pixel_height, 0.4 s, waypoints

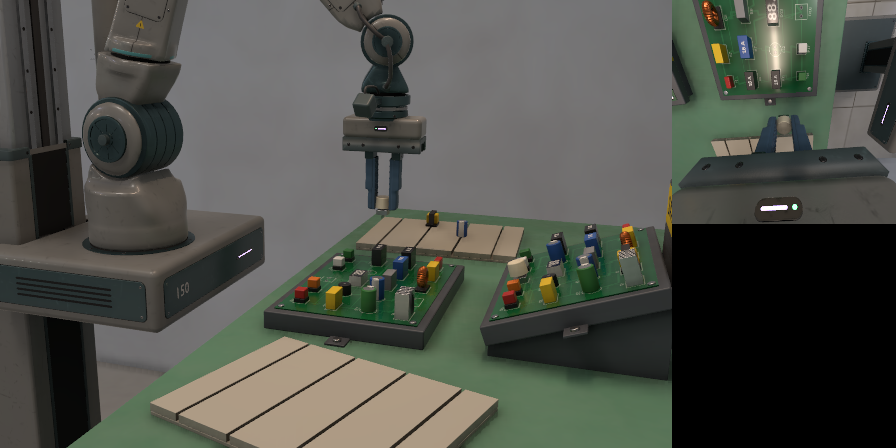R 69 225 1055, 0 100 1, -96 0 29, 19. Camera 327, 0 24 97, 100 -1 0

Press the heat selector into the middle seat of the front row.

R331223096499504501481
